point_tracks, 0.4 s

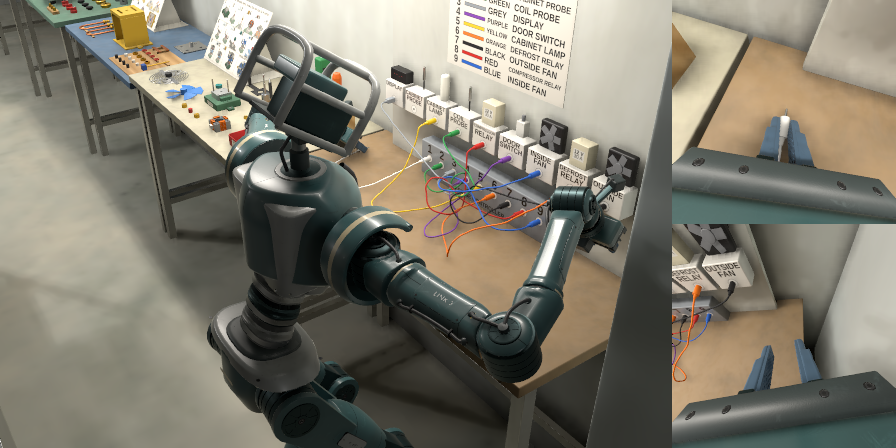R 516 35 1379, 54 33 78, 69 35 -63, 30. L 82 -246 2302, 60 37 71, 58 42 -70, 12. Base. Camera 1021, -4 -85 -53
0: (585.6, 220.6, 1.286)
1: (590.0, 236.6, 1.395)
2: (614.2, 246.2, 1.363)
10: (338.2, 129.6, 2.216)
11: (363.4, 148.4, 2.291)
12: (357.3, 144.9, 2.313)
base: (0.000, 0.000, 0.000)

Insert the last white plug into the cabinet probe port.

0: (585.5, 220.4, 1.286)
1: (590.0, 236.5, 1.395)
2: (614.1, 246.1, 1.364)
10: (335.4, 125.2, 2.204)
11: (359.5, 143.6, 2.283)
12: (355.7, 141.5, 2.297)
